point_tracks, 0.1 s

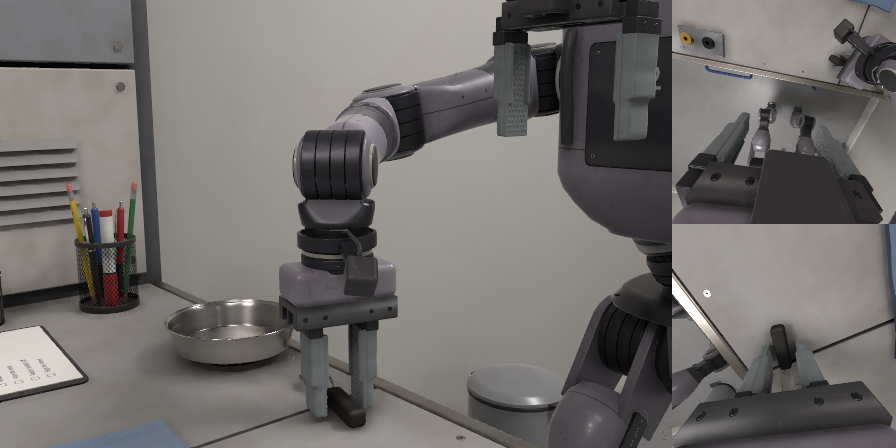R 3 155 645, 2 99 17, -92 8 -37, 34. L 179 -79 549, 1 99 17, -62 -12 78, 94. Camera 278, -1 -99 -17
0: (336.4, 265.1, 0.625)
1: (365.2, 389.1, 0.655)
2: (310.8, 398.9, 0.635)
10: (572.8, -41.0, 0.529)
11: (507.0, 120.6, 0.593)
12: (635.8, 122.4, 0.505)

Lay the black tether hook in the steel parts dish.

0: (337.4, 265.1, 0.625)
1: (363.2, 389.7, 0.654)
2: (314.9, 398.5, 0.636)
10: (573.0, -40.9, 0.529)
11: (507.0, 120.7, 0.593)
12: (635.9, 122.5, 0.505)
